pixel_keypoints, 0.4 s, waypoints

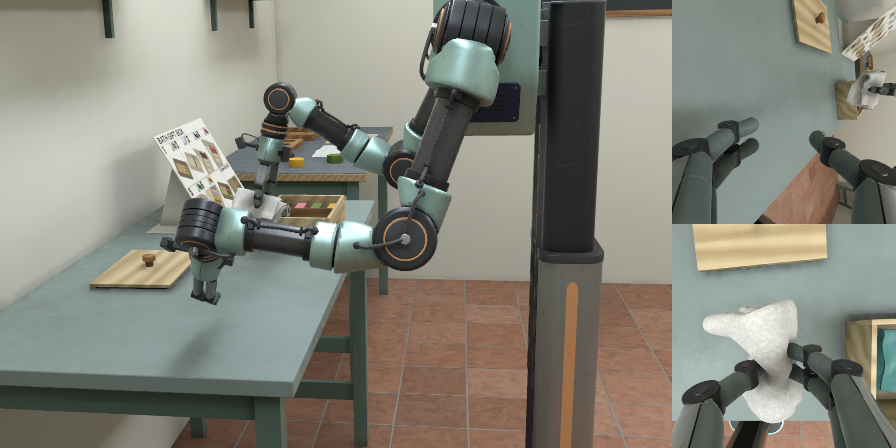R -172 -57 1910, -21 95 23, 13 -21 97, 14, tips 0 -23 146, 12 8 147, -12 8 146. L -217 94 1517, -3 39 92, 27 -88 38, 50, tips 0 34 146, 12 -33 147, -12 -33 147. Base. Camera 563, -2 -97 -24

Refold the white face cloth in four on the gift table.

R422422472416503471418501465t500523491i500483492m500484493 L373541500385552499374600501t500501500i500500500m500500500 B500500500
